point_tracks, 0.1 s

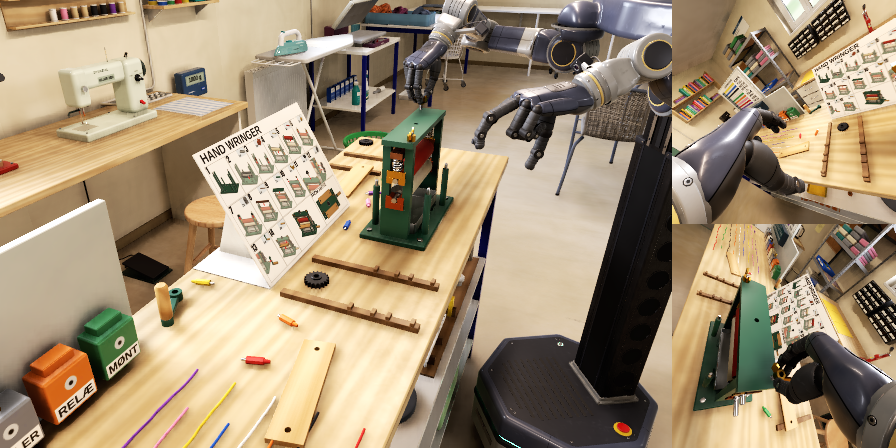R 215 -317 1295, -5 90 42, -81 22 -55, 9, tips 15 34 124, 24 59 125, 6 57 125, -10 43 56, -22 41 51. L 275 -118 832, -41 83 39, 90 32 28, 86, tips 15 4 124, 24 -97 125, 6 -98 126, -10 -40 66, -21 -39 59. Base. Camera 600, 0 -88 -47
0: (426.4, 46.7, 1.244)
1: (424.7, 96.3, 1.303)
2: (416.4, 97.3, 1.287)
3: (0.015, 0.034, 0.124)
4: (0.024, 0.059, 0.125)
5: (0.006, 0.057, 0.125)
6: (-0.010, 0.043, 0.056)
7: (-0.022, 0.041, 0.051)
10: (547.8, 80.6, 0.786)
11: (531.5, 161.4, 0.847)
12: (478.1, 137.7, 0.817)
13: (0.015, 0.004, 0.124)
14: (0.024, -0.097, 0.125)
15: (0.006, -0.098, 0.126)
16: (-0.010, -0.040, 0.066)
17: (-0.021, -0.039, 0.059)
base: (0.000, 0.000, 0.000)

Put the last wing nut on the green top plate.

0: (426.6, 48.7, 1.246)
1: (423.7, 98.3, 1.302)
2: (418.0, 99.0, 1.291)
3: (0.015, 0.048, 0.119)
4: (0.022, 0.051, 0.122)
5: (0.006, 0.050, 0.122)
6: (-0.010, 0.043, 0.055)
7: (-0.021, 0.041, 0.052)
10: (547.8, 80.5, 0.786)
11: (531.5, 161.3, 0.847)
12: (478.2, 137.7, 0.817)
